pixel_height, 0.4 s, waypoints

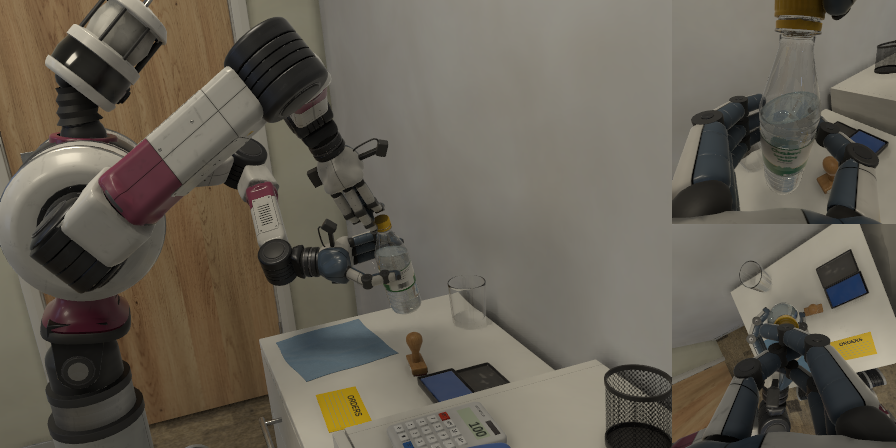R 17 362 1215, 37 90 22, -6 26 -96, 0, tips 0 13 135, 23 -16 138, 0 19 152, -23 -12 139. L 55 466 1247, 98 3 -22, -21 35 -91, 52, tips 0 40 145, 23 -29 146, 0 -30 146, -23 -30 146. Camera 668, -4 29 96, 99 12 0

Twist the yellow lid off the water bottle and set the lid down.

R362203331506517504535t500452511i500543509m500515495r500540508 L393260202501500499485t500470493i500517494m500516496r500516496
